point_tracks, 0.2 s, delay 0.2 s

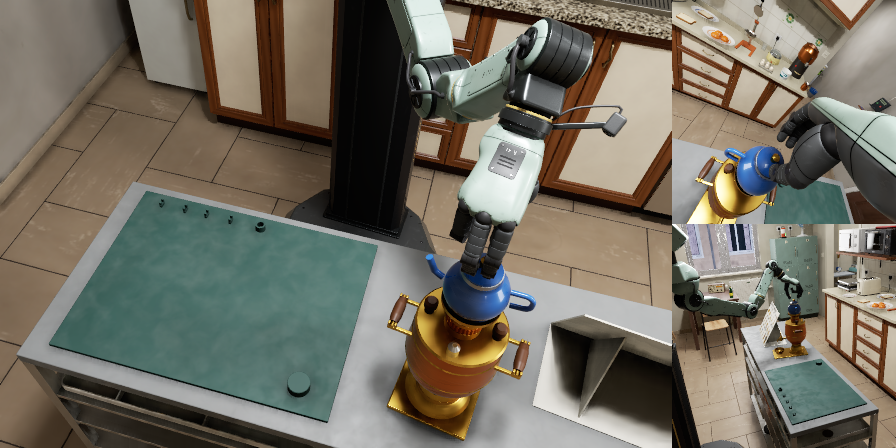R 207 36 827, -4 68 73, -51 61 -60, 40, tips 20 26 149, 31 86 149, 8 86 150, -13 48 80. Base. Camera 1093, 4 -64 -77
0: (510.9, 184.3, 0.740)
1: (497.0, 235.5, 0.845)
2: (480.7, 264.1, 0.809)
3: (0.020, 0.026, 0.149)
4: (0.031, 0.086, 0.149)
5: (0.008, 0.086, 0.150)
6: (-0.013, 0.048, 0.080)
base: (0.000, 0.000, 0.000)

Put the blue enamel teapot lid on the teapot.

0: (513.2, 151.8, 0.743)
1: (498.4, 208.7, 0.850)
2: (479.3, 240.8, 0.799)
3: (0.020, 0.017, 0.149)
4: (0.031, 0.095, 0.149)
5: (0.008, 0.095, 0.150)
